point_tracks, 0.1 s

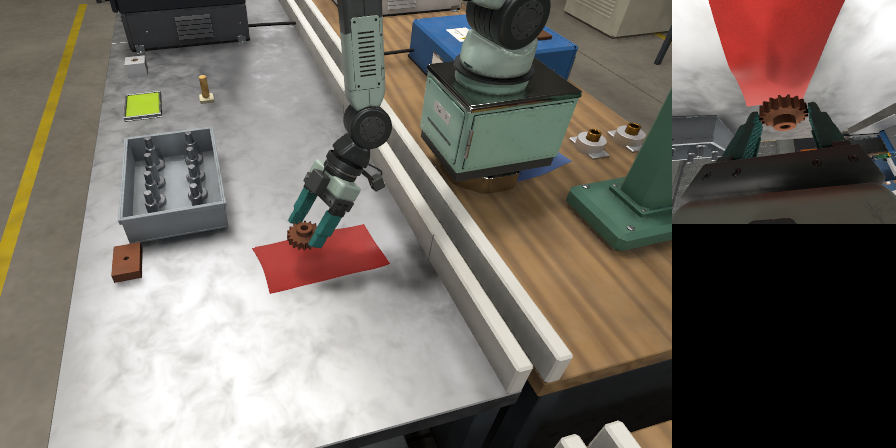R -54 10 899, -48 82 32, 54 56 -62, 65. Camera 1557, 1 -74 -67
0: (337.1, 173.5, 0.861)
1: (294.9, 215.4, 0.926)
2: (318.0, 241.6, 0.873)

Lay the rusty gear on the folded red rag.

0: (346.1, 179.1, 0.878)
1: (306.8, 222.9, 0.937)
2: (324.7, 242.8, 0.896)
